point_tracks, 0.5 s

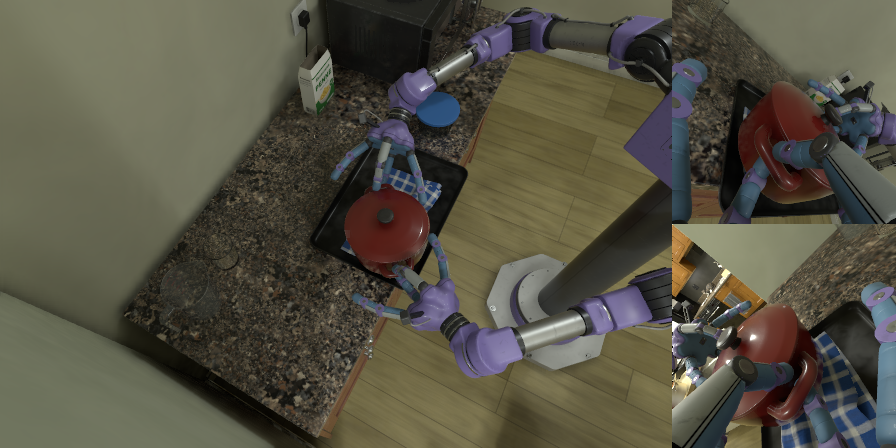R 106 -98 1136, -32 94 -8, 20 15 97, 14, tips 0 1 172, 116 0 177, -3 35 182, -124 0 174. L 142 105 1027, -55 -57 62, -27 -57 -77, 5, tips 0 -4 170, 115 0 177, -2 -28 180, -116 0 177. Camera 2029, -6 -47 -88
0: (389.6, 143.2, 1.146)
1: (374.7, 184.1, 1.120)
2: (376.1, 187.2, 1.153)
3: (0.000, 0.001, 0.172)
4: (0.116, 0.000, 0.177)
5: (-0.003, 0.035, 0.182)
6: (-0.124, 0.000, 0.174)
10: (429.4, 301.7, 0.953)
11: (393.9, 264.8, 1.017)
12: (395.7, 269.9, 1.036)
13: (0.000, -0.004, 0.170)
14: (0.115, 0.000, 0.177)
15: (-0.002, -0.028, 0.180)
16: (-0.116, 0.000, 0.177)

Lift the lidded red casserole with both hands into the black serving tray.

0: (392.7, 146.2, 1.176)
1: (378.6, 186.9, 1.157)
2: (379.4, 188.6, 1.176)
3: (0.002, 0.010, 0.165)
4: (0.115, 0.000, 0.177)
5: (-0.005, -0.008, 0.158)
6: (-0.121, 0.000, 0.175)
10: (428.3, 301.4, 0.984)
11: (395.5, 264.9, 1.050)
12: (396.8, 268.9, 1.066)
13: (0.004, -0.009, 0.166)
14: (0.116, 0.000, 0.177)
15: (-0.008, 0.008, 0.157)
